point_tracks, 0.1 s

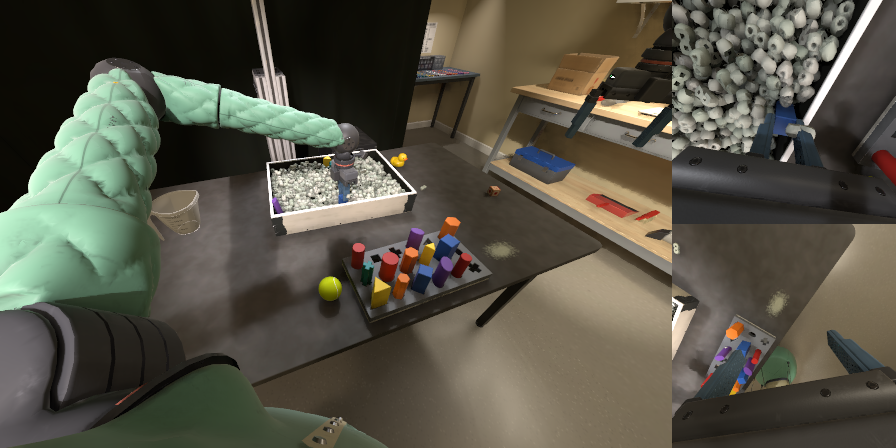R 594 -194 494, 0 74 68, 91 28 -30, 110. L 28 -107 824, 0 74 68, 43 61 -67, 25. Base. Head 24 42. Camera 594, 0 -73 -68
0: (657.1, 69.7, 0.413)
1: (568.1, 130.6, 0.514)
2: (643.6, 139.7, 0.474)
10: (343.2, 164.2, 0.743)
11: (345.4, 197.3, 0.809)
12: (339.9, 190.9, 0.840)
base: (0.000, 0.000, 0.000)
head: (0.423, 0.736)

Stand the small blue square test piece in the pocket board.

0: (657.0, 69.6, 0.413)
1: (568.0, 130.5, 0.514)
2: (643.5, 139.7, 0.474)
10: (343.3, 164.2, 0.743)
11: (344.7, 196.5, 0.813)
12: (340.5, 191.7, 0.836)
